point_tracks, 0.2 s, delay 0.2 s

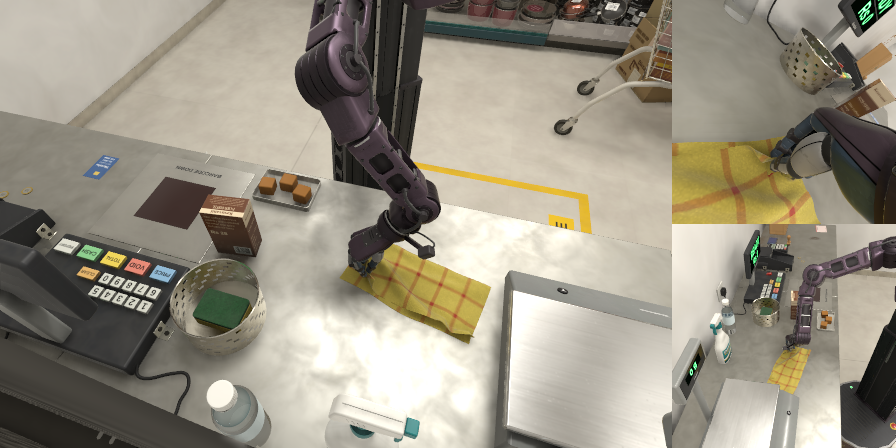R 60 95 807, 3 62 78, -98 16 -9, 0, tips 12 32 105, 19 43 106, 4 42 106, -11 39 102, -23 40 91. Camera 717, -3 -62 -78
0: (366.2, 234.5, 0.713)
1: (368.9, 268.4, 0.808)
2: (359.5, 270.1, 0.806)
3: (0.012, 0.032, 0.105)
4: (0.019, 0.043, 0.106)
5: (0.004, 0.042, 0.106)
6: (-0.011, 0.039, 0.102)
7: (-0.023, 0.040, 0.091)

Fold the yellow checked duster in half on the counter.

0: (355.0, 233.2, 0.719)
1: (359.0, 267.0, 0.814)
2: (349.6, 268.7, 0.812)
3: (0.014, 0.047, 0.100)
4: (0.017, 0.035, 0.102)
5: (0.003, 0.038, 0.104)
